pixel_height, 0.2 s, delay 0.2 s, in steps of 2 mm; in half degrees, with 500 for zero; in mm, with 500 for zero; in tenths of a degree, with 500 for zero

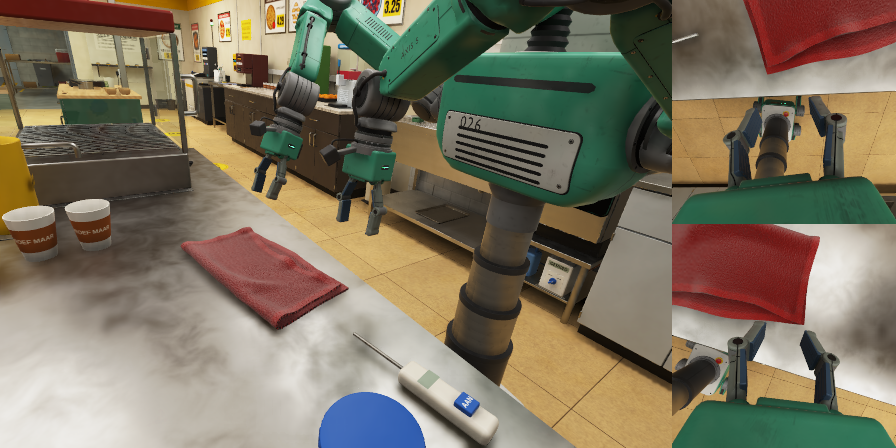R -140 258 743, -29 91 -28, -69 0 72, 45. L 54 254 586, -10 99 -9, -69 0 72, 60. Base. Camera 1248, 2 40 91, 100 -6 0

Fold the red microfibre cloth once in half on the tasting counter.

done
